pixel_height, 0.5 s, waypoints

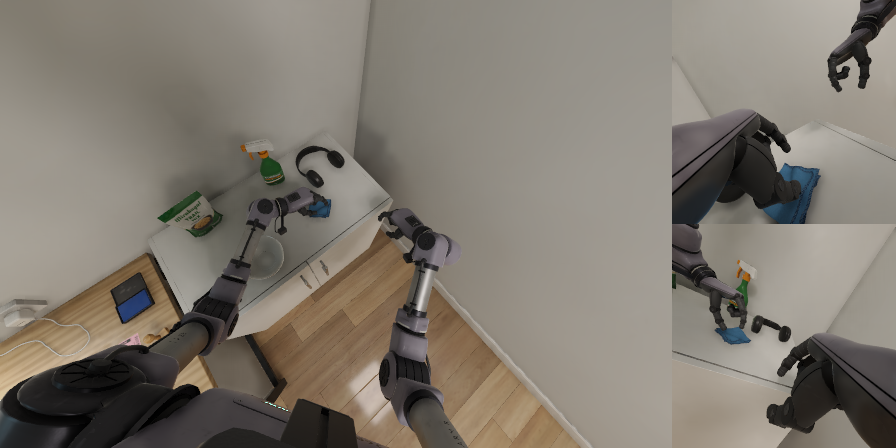R 172 733 279, -31 93 20, -37 -32 87, 25, tips 15 19 124, 23 74 125, 5 44 74, -11 40 66, -27 37 60. L -62 766 365, 53 84 14, -68 51 -52, 24, tips 15 -19 124, 23 -74 125, 5 -43 74, -11 -40 66, -27 -38 60. Base. Camera 870, 0 93 36, 100 0 0

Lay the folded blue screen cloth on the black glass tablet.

R385225137500500500501t500500500i501500500m500500500r500500500l500500500 L320209093500500500501t500500500i500500500m500500500r500500499l500499499
